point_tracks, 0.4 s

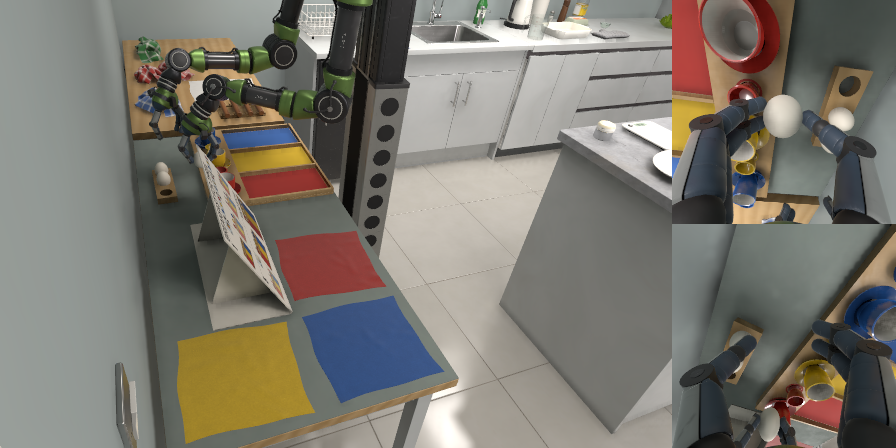R -564 -313 1617, -8 80 59, 55 -46 69, 61, tips 0 -40 145, 12 38 147, -12 39 146. L -430 -209 1509, -9 80 59, -91 18 -38, 37, tips 0 27 145, 12 -27 147, -12 -26 147. Base. Camera 1685, 8 -80 -60
0: (163.7, 96.7, 1.545)
1: (158.9, 134.6, 1.589)
2: (177.9, 126.8, 1.645)
3: (0.000, -0.040, 0.145)
4: (0.012, 0.038, 0.147)
5: (-0.012, 0.039, 0.146)
10: (195.7, 121.7, 1.437)
11: (189.9, 158.0, 1.498)
12: (208.0, 155.7, 1.519)
13: (0.000, 0.027, 0.145)
14: (0.012, -0.027, 0.147)
15: (-0.012, -0.026, 0.147)
base: (0.000, 0.000, 0.000)

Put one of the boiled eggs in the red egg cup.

0: (163.7, 96.7, 1.545)
1: (158.9, 134.6, 1.588)
2: (178.0, 126.7, 1.645)
4: (0.012, 0.039, 0.147)
10: (213.9, 122.1, 1.471)
11: (209.7, 157.3, 1.535)
12: (222.8, 155.7, 1.550)
13: (0.000, 0.021, 0.144)
14: (0.012, -0.022, 0.146)
15: (-0.012, -0.021, 0.146)
